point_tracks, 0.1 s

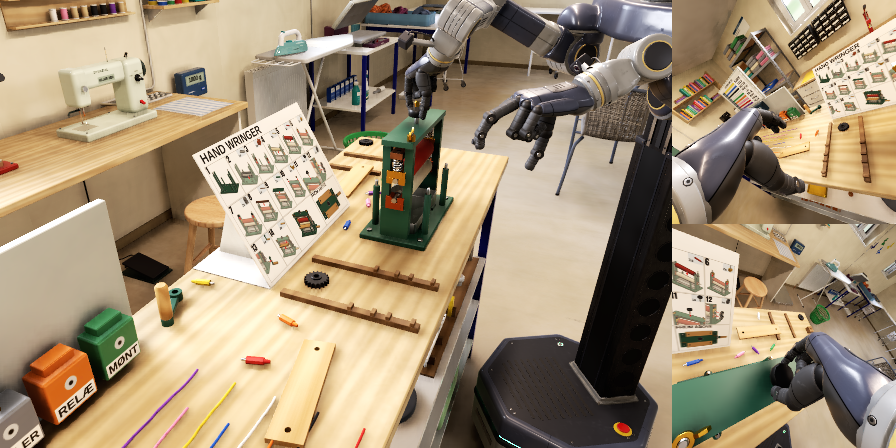R 184 -260 1182, 0 89 46, -36 -43 83, 22, tips 14 21 124, 15 72 125, 6 45 63, -10 43 56, -22 42 51. L 275 -117 832, -41 82 39, 90 32 28, 86, tips 15 4 124, 24 -97 125, 6 -98 126, -10 -40 66, -21 -39 59. Base. Camera 600, 0 -88 -47
0: (419.6, 55.2, 1.126)
1: (419.9, 111.8, 1.165)
2: (411.1, 107.2, 1.199)
3: (0.014, 0.021, 0.124)
4: (0.015, 0.072, 0.125)
5: (0.006, 0.045, 0.063)
6: (-0.010, 0.043, 0.056)
7: (-0.022, 0.042, 0.051)
10: (548.0, 81.1, 0.785)
11: (531.5, 161.9, 0.847)
12: (478.2, 138.1, 0.817)
13: (0.015, 0.004, 0.124)
14: (0.024, -0.097, 0.125)
15: (0.006, -0.098, 0.126)
16: (-0.010, -0.040, 0.066)
17: (-0.021, -0.039, 0.059)
base: (0.000, 0.000, 0.000)

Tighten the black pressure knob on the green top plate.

0: (419.9, 55.1, 1.126)
1: (420.5, 111.7, 1.164)
2: (411.3, 106.9, 1.200)
3: (0.014, 0.020, 0.124)
4: (0.015, 0.074, 0.125)
10: (548.2, 80.8, 0.785)
11: (531.7, 161.7, 0.847)
12: (478.4, 137.9, 0.817)
